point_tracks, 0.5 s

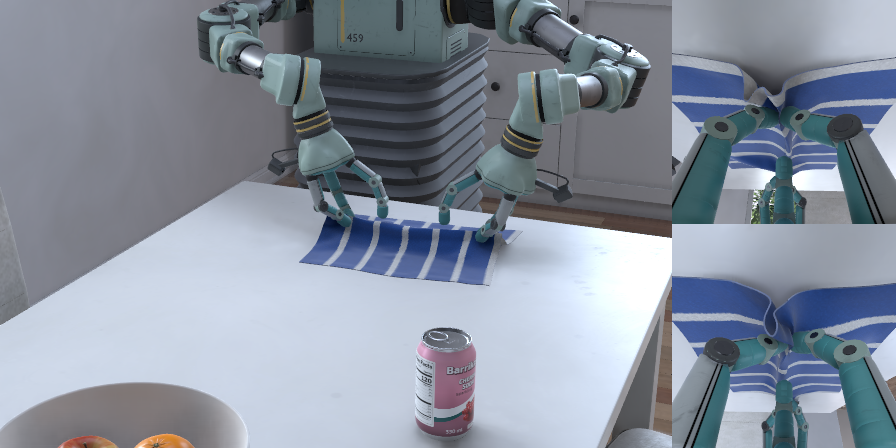R 19 -9 1822, 34 92 22, 73 -40 56, 34, tips 0 -4 144, 6 9 145, -52 30 146. L 227 14 1754, -32 85 43, 17 49 -85, 34, tips 0 4 144, 6 -9 146, -52 -30 146. Camera 657, -1 -94 -34
0: (321.9, 149.1, 1.796)
1: (334.7, 224.4, 1.807)
2: (358.7, 211.3, 1.837)
3: (0.000, -0.004, 0.144)
4: (0.006, 0.009, 0.145)
5: (-0.052, 0.030, 0.146)
10: (509.4, 165.4, 1.702)
11: (484.9, 240.7, 1.731)
12: (475.3, 223.4, 1.777)
13: (0.000, 0.004, 0.144)
14: (0.006, -0.009, 0.146)
15: (-0.052, -0.030, 0.146)

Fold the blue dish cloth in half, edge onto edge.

0: (321.4, 141.8, 1.791)
1: (337.8, 215.4, 1.807)
2: (355.0, 206.1, 1.828)
3: (0.000, -0.001, 0.142)
4: (-0.002, 0.000, 0.138)
10: (509.6, 158.0, 1.697)
11: (483.6, 231.2, 1.733)
12: (476.7, 218.8, 1.766)
13: (0.000, 0.000, 0.142)
14: (0.000, 0.001, 0.141)
